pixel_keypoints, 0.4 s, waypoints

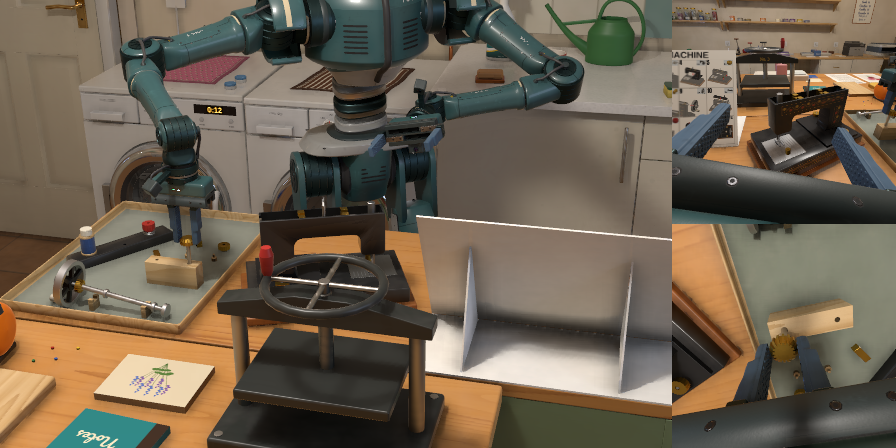R -286 23 1834, 3 91 42, -96 -9 27, 28. L 129 -153 1909, -37 45 -81, -90 6 44, 110. Base. Camera 888, -3 -91 -42

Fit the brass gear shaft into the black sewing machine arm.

R360342463371433467361433461 L581352500 B500500500
